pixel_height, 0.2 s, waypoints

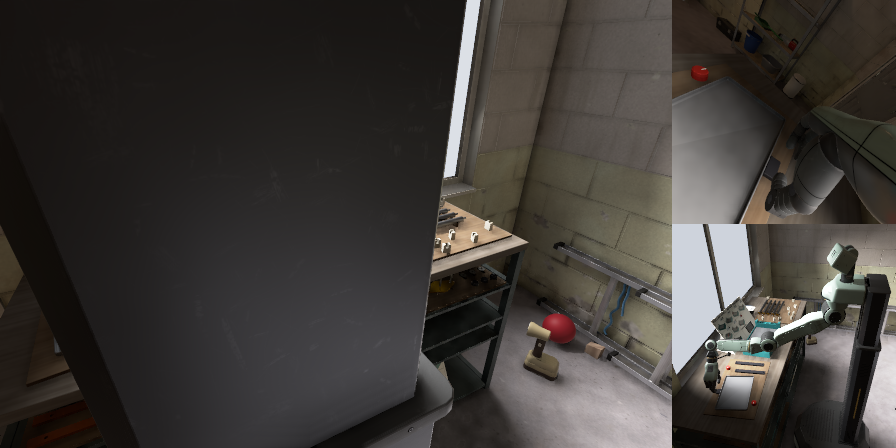R -659 580 831, 0 100 0, -80 0 -60, 28, tips 22 23 129, 22 89 131, 8 53 90, -14 48 80. Base. Camera 633, 0 44 90, 100 1 0

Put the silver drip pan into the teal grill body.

R107284033500500500501t500500500i500500500m500500499r500501500
